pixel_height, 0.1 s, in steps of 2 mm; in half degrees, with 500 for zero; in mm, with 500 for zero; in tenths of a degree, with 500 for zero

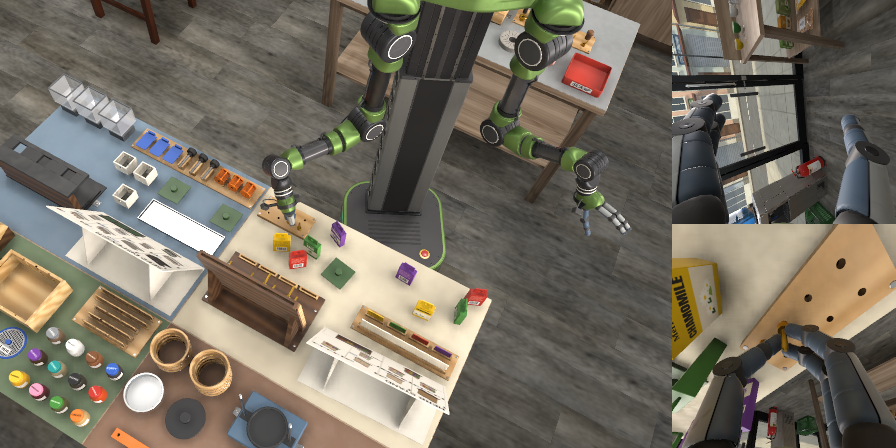R -22 1751 998, 13 99 4, -29 0 96, 0, tips 0 -7 145, 12 10 147, -12 4 144. L 974 1542 880, 55 50 -67, -31 87 38, 126, tips 0 75 145, 12 -74 147, -12 -74 147. Base. Camera 2602, 7 87 49, 100 -8 0

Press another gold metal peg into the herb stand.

R286212447491497509501t500504498i500491496m500499500 L604229530 B500500500
